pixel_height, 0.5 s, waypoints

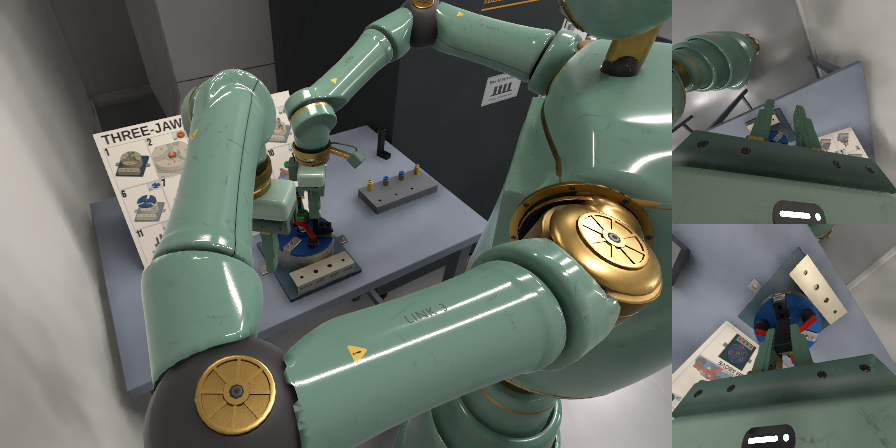R -43 547 660, 0 100 0, -3 0 -100, 19. L -104 408 385, 1 100 -1, -98 1 17, 28. Base. Camera 685, 0 67 75, 100 0 0

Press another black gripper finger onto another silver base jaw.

R314210131500500500481 L257259277 B500500500
